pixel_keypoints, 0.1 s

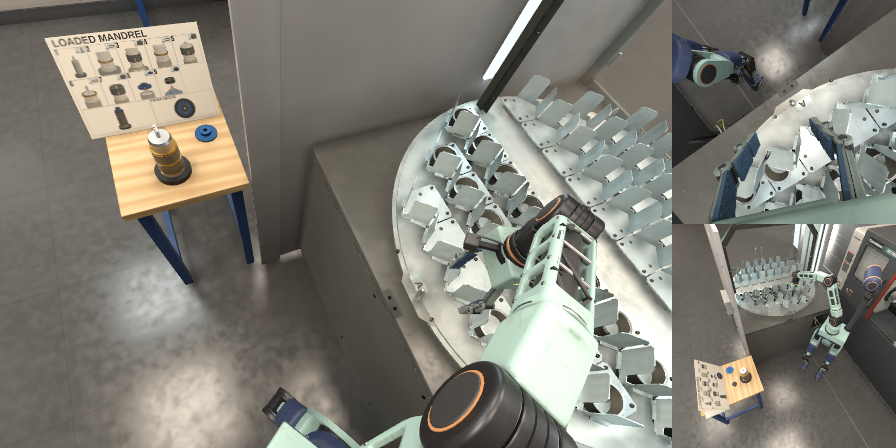R 267 130 759, -24 46 86, -6 -89 46, 87. Base. Camera 1032, 14 -46 -88

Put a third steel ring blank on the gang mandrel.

R659558501631627501619555501 B501500500
